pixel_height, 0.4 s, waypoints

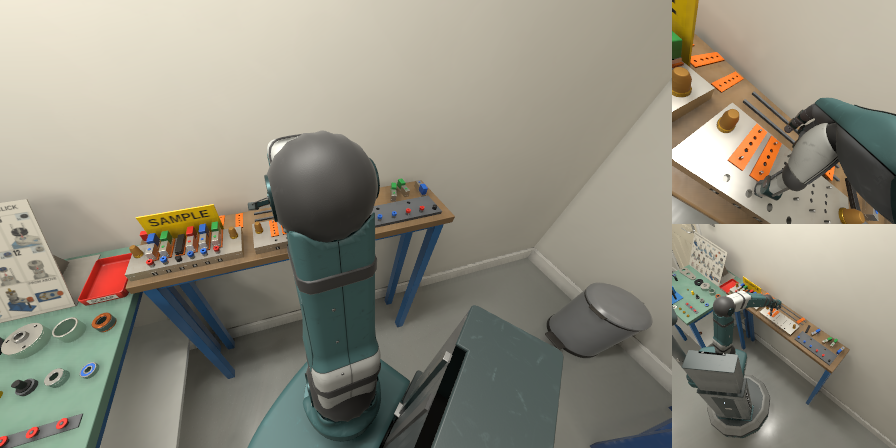R -162 533 580, -3 100 -1, -28 0 96, 56, tips 15 -2 124, 15 95 125, 6 43 74. Base. Head -53 44. Camera 600, 0 69 72, 100 0 0

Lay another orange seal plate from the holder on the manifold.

R283215072500500500499t500501500i500498500m500500500 B500500500
